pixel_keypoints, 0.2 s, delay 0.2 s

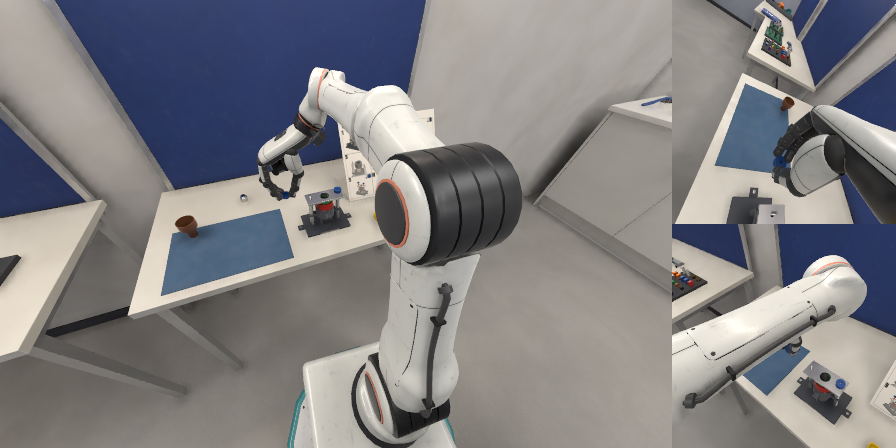R -151 -95 667, 1 71 71, -100 0 1, 15, tips 21 48 176, 34 84 178, 8 84 177, -15 61 79, -31 60 72. Camera 592, 0 -70 -72

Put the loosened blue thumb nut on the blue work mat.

R423408479436464480430462486t503524492i497486495m500489495r500500499l501500500
